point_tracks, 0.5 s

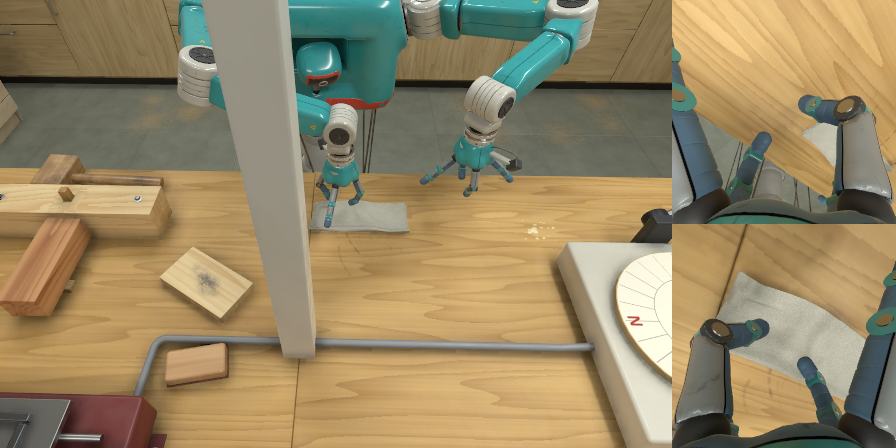R 10 -61 1035, 0 65 76, 95 23 -20, 40, tips 0 -26 123, 96 0 109, 0 27 123, -96 0 109. L 286 -90 952, 1 65 76, 0 76 -65, 39, tips 0 26 123, 96 0 108, 0 -26 123, -92 0 112. Camera 1642, 0 -65 -76
0: (339.4, 159.8, 0.943)
1: (327.2, 194.9, 1.041)
2: (351.1, 200.3, 1.029)
3: (0.000, -0.026, 0.123)
4: (0.096, 0.000, 0.109)
5: (0.000, 0.027, 0.123)
6: (-0.096, 0.000, 0.109)
10: (476.7, 139.2, 0.861)
11: (466.4, 191.8, 0.932)
12: (461.1, 173.4, 0.971)
13: (0.000, 0.026, 0.123)
14: (0.096, 0.000, 0.108)
15: (0.000, -0.026, 0.123)
16: (-0.092, 0.000, 0.112)

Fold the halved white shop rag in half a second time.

0: (357.8, 164.5, 0.931)
1: (342.7, 202.1, 1.023)
2: (368.6, 202.8, 1.021)
3: (0.000, -0.028, 0.123)
5: (0.000, 0.028, 0.123)
10: (476.8, 139.2, 0.861)
11: (466.4, 191.8, 0.933)
12: (461.2, 173.5, 0.971)
15: (0.000, -0.027, 0.123)
16: (-0.096, 0.000, 0.109)
